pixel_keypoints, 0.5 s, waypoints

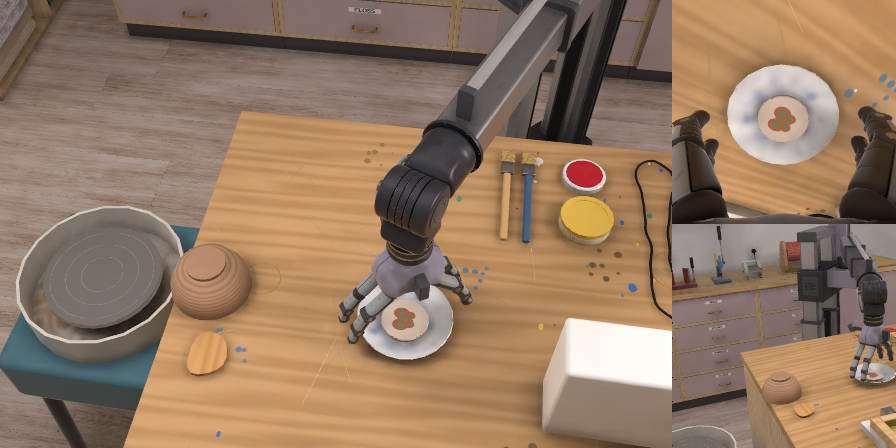R 100 123 1132, 4 61 79, 94 -29 18, 126, tips 18 -87 138, 18 87 139, -18 87 139, -18 -87 139. Camera 1007, -4 -61 -79

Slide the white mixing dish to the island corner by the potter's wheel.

R570567515t500500500i500501500m500501500r500499500
